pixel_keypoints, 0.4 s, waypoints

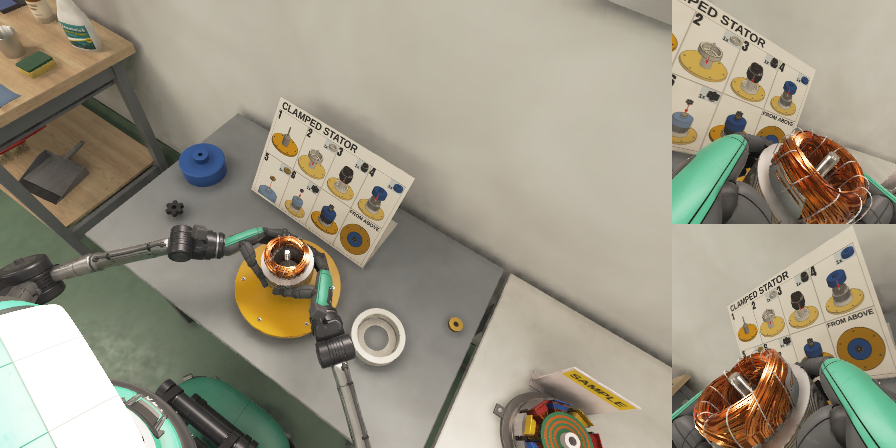R -103 104 843, -81 -30 51, 55 -69 47, 96, tips 3 -12 121, 20 113 120, 3 112 123, -15 104 122, -28 102 103. L -125 88 846, 76 64 11, -53 71 -46, 96, tips 2 13 121, 18 -112 121, 2 -110 124, -14 -107 120, -28 -102 104. Base. Camera 932, 10 -52 -85

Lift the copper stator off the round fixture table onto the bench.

R497571409435571414467511416t512546502i500471507m501482502r503493501l500501500 L402482409430565409461509409t513454502i503530507m502518502r501510502l500500500 B500500499
